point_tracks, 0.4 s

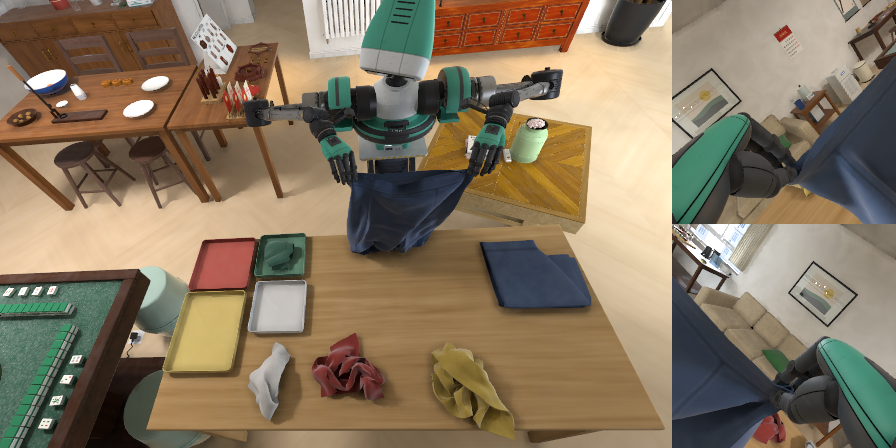R 47 -137 974, 31 87 39, 34 28 -90, 0, tips 17 42 124, 23 54 127, 2 48 126, -12 47 121, -27 49 109. L 398 -156 945, -16 89 43, 44 -32 83, 0, tips 16 -42 125, 21 -54 126, 4 -49 126, -13 -47 121, -28 -49 109. Base. Camera 1108, -9 -61 -79
0: (338.5, 138.5, 0.927)
1: (349.3, 176.7, 0.983)
2: (351.9, 177.7, 0.965)
3: (0.017, 0.042, 0.124)
4: (0.023, 0.054, 0.127)
5: (0.002, 0.048, 0.126)
6: (-0.012, 0.047, 0.121)
7: (-0.027, 0.049, 0.109)
10: (486.4, 127.7, 0.894)
11: (471.9, 168.8, 0.953)
12: (471.3, 170.1, 0.937)
13: (0.016, -0.042, 0.125)
14: (0.021, -0.054, 0.126)
15: (0.004, -0.049, 0.126)
16: (-0.013, -0.047, 0.121)
17: (-0.028, -0.049, 0.109)
base: (0.000, 0.000, 0.000)

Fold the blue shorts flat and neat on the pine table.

0: (341.1, 169.0, 0.934)
1: (350.0, 206.0, 0.988)
2: (352.0, 207.8, 0.970)
3: (0.020, 0.075, 0.106)
4: (0.018, 0.029, 0.114)
5: (0.005, 0.037, 0.120)
6: (-0.012, 0.047, 0.122)
10: (486.5, 159.7, 0.899)
11: (474.5, 199.2, 0.957)
12: (474.6, 201.2, 0.939)
13: (0.020, -0.078, 0.105)
14: (0.019, -0.032, 0.116)
15: (0.005, -0.037, 0.120)
17: (-0.028, -0.050, 0.109)
